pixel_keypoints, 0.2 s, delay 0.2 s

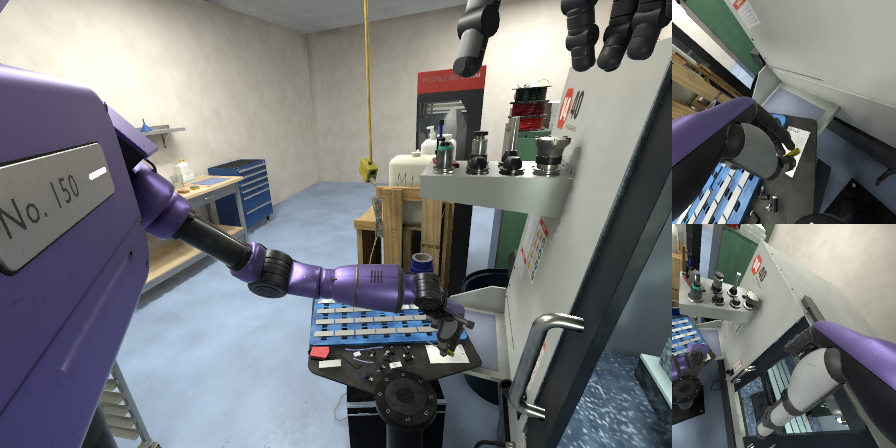R 237 -201 356, 7 93 37, 93 -20 31, 168, tips 26 -19 216, 37 182 218, 7 183 219, -22 184 213, -49 181 180. L 394 439 1084, 3 94 34, -66 28 -70, 11, tips 26 -62 218, 41 -99 220, 11 -100 219, -17 -75 98, -39 -74 89. Camera 911, -7 -93 -37

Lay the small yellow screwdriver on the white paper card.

R719097500636246499752242500 L615642536612684541613679532t501488497i499507498m500506497r500500500l501500500
